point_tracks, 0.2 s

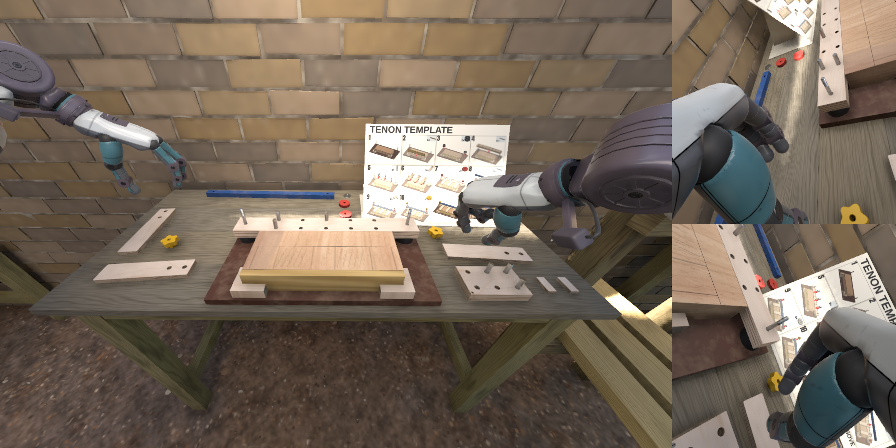R 294 16 466, 25 59 76, -56 -55 61, 11, tips 21 36 153, 23 80 155, 8 54 93. L -444 -100 552, 0 80 61, -90 26 -35, 68, tips 21 -14 153, 29 -102 155, 6 -102 155. Camera 426, 0 -80 -60
0: (493.0, 190.1, 0.374)
1: (483.7, 235.1, 0.456)
2: (469.6, 226.6, 0.475)
3: (0.021, 0.036, 0.153)
4: (0.023, 0.080, 0.155)
5: (0.008, 0.054, 0.093)
10: (127.4, 131.6, 0.479)
11: (132.8, 186.1, 0.536)
12: (175.1, 178.9, 0.567)
13: (0.021, -0.014, 0.153)
14: (0.029, -0.102, 0.155)
15: (0.006, -0.102, 0.155)

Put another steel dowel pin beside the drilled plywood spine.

0: (511.2, 202.8, 0.382)
1: (498.9, 244.9, 0.464)
2: (484.4, 236.1, 0.483)
4: (0.023, 0.079, 0.155)
10: (127.6, 131.8, 0.480)
11: (133.0, 186.2, 0.537)
12: (175.2, 179.1, 0.568)
13: (0.021, -0.013, 0.153)
